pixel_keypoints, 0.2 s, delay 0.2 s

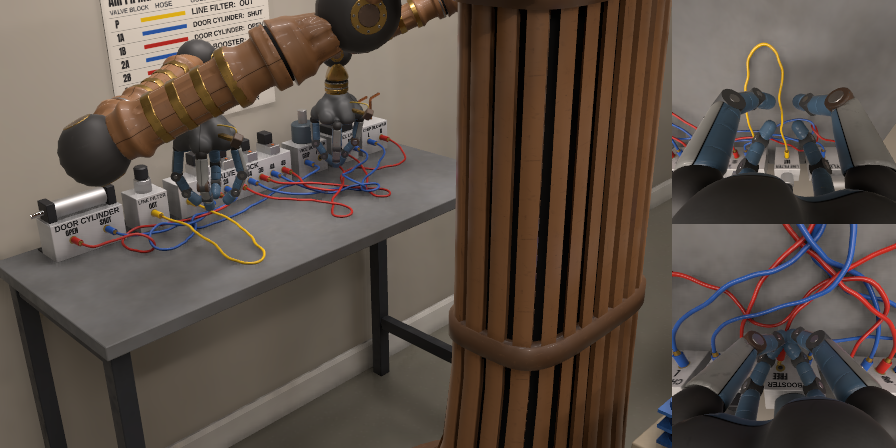R 5 -168 2180, 2 91 42, -100 2 1, 0, tips 0 -4 178, 10 5 180, -1 14 177, -14 -1 175. L -255 -57 1734, 4 92 40, -4 40 -92, 42, tips 0 31 179, 30 0 179, 0 -31 179, -31 0 179. Base. Camera 766, -4 -92 -40

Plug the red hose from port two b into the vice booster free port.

R498330502505397501497397500t500511493i478494487m501486492r511502494 L370375500t500500500i500500500m500499501r500500500 B500500500
